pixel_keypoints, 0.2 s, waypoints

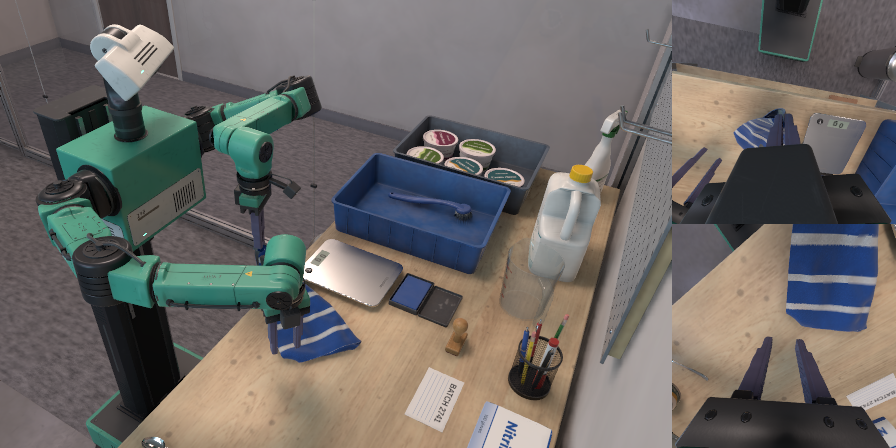R -97 230 1045, -6 75 66, 93 -20 31, 34. L -165 37 1176, -3 80 60, 24 -58 78, 2. Camera 1807, 3 -80 -60

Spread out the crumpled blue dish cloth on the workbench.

R449616500435682501462671500 L420454500425516502420529498
